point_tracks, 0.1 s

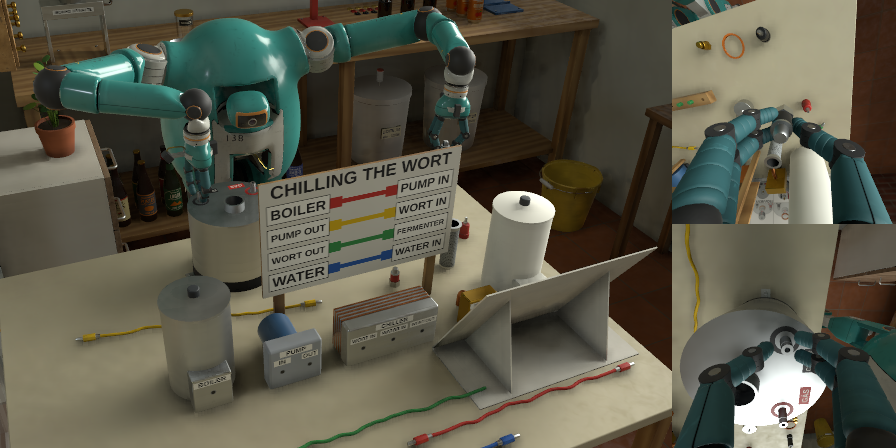R -325 -75 1707, -7 79 61, -48 -56 67, 22, tips 0 -20 146, 12 19 147, -12 19 146. L 291 -200 1882, -8 88 48, 98 -1 18, 11, tips 0 15 145, 12 -15 147, -12 -12 146. Base. Camera 1877, 2 -84 -55
0: (196.8, 148.7, 1.634)
1: (202.3, 196.3, 1.693)
2: (196.1, 187.0, 1.721)
3: (0.000, -0.020, 0.146)
4: (0.012, 0.019, 0.147)
5: (-0.012, 0.019, 0.146)
10: (452.3, 103.8, 1.825)
11: (450.8, 147.3, 1.885)
12: (439.5, 147.2, 1.879)
13: (0.000, 0.015, 0.145)
14: (0.012, -0.015, 0.147)
15: (-0.012, -0.012, 0.146)
base: (0.000, 0.000, 0.000)

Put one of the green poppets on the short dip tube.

0: (196.7, 148.8, 1.634)
1: (202.2, 196.3, 1.693)
2: (196.0, 186.9, 1.721)
4: (0.012, 0.020, 0.147)
5: (-0.012, 0.020, 0.147)
10: (452.3, 103.7, 1.824)
11: (448.8, 147.2, 1.883)
12: (441.5, 147.1, 1.880)
13: (0.000, 0.004, 0.140)
14: (0.012, -0.003, 0.142)
15: (-0.012, -0.006, 0.144)
